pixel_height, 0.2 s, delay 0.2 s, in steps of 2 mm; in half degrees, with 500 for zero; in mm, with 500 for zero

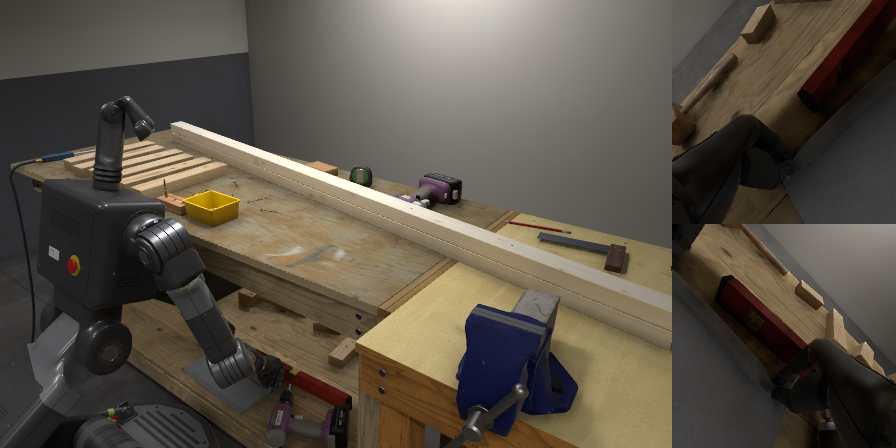R -227 1174 1397, 5 100 7, 48 -9 87, 0, tips 16 37 125, 22 52 126, 9 51 127, -13 47 121, -28 49 109. L -414 1174 1580, -12 98 -17, -81 -20 -55, 0, tips 15 -41 124, 20 -54 126, 2 -49 126, -13 -47 122, -28 -49 110. Camera 1483, 0 40 92, 100 1 0

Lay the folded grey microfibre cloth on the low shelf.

R268382154500500500507t499495498i499509499m495511498r499517501l499516500 L222348154500500500509t500509500i501490500m501487499r500485500l499484500
